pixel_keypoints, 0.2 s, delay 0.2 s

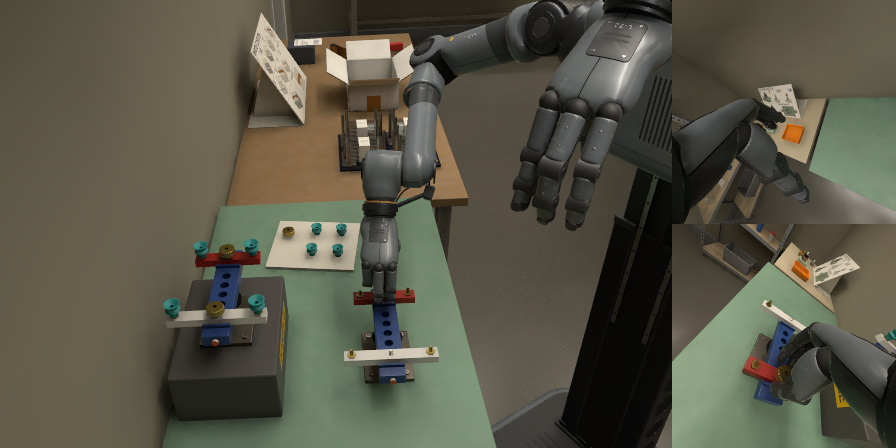R 95 120 1148, 5 81 58, -15 58 -80, 31, tips 17 23 124, 26 70 125, 6 70 124, -13 40 66. L 204 -46 545, 4 82 57, 65 -46 61, 96, tips 17 13 122, 29 -106 123, 6 -107 125, -18 -107 121. Base. Camera 875, -4 -81 -58

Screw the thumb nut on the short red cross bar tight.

R547516502540583497555602505t500500500i500500500m500500500r500500500 L752224499 B500500500
